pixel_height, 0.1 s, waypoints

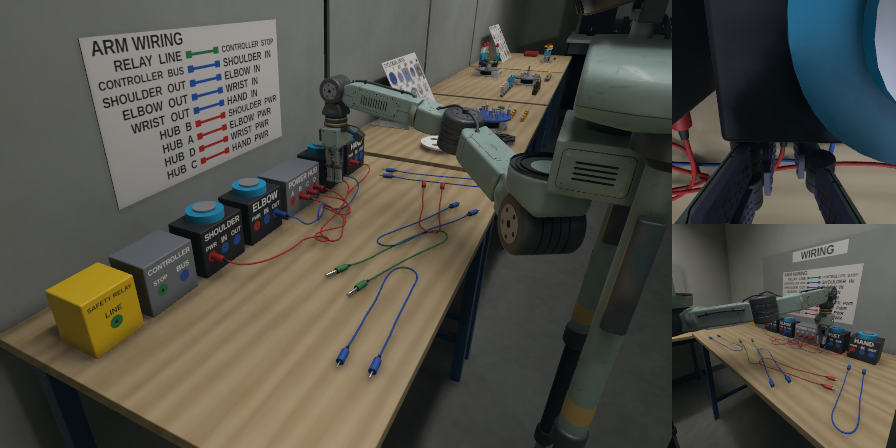R 2 489 1259, 1 100 -1, 45 0 89, 12. Base. Camera 547, 0 46 89, 100 0 0

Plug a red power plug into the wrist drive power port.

R332174057501501501488 B500500500
